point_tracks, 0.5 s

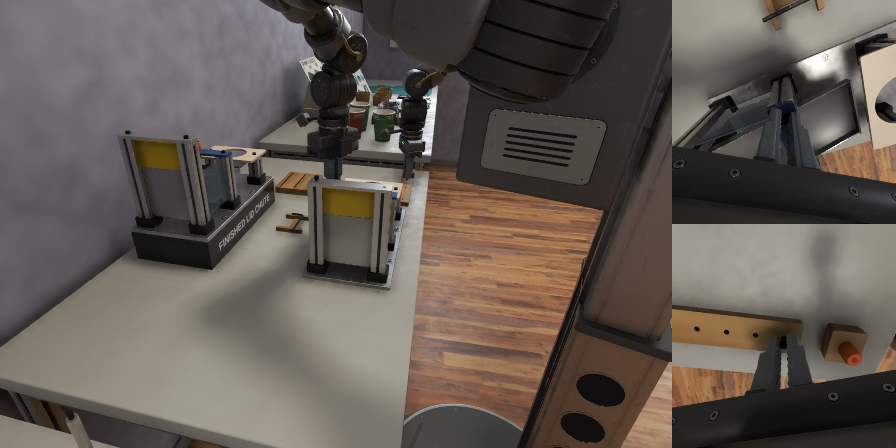R 238 -167 1301, 0 88 48, -11 -48 87, 9. L -7 -95 900, -1 88 47, 75 -30 58, 9. Base. Camera 1301, 1 -88 -47
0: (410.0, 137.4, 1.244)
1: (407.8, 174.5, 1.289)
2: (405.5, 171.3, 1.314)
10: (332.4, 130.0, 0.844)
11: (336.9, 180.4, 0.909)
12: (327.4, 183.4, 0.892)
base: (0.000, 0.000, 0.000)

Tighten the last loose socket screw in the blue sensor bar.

0: (410.1, 137.5, 1.244)
1: (407.5, 174.1, 1.293)
2: (405.9, 171.9, 1.310)
10: (332.6, 129.5, 0.844)
11: (336.2, 182.2, 0.896)
12: (328.4, 180.6, 0.905)
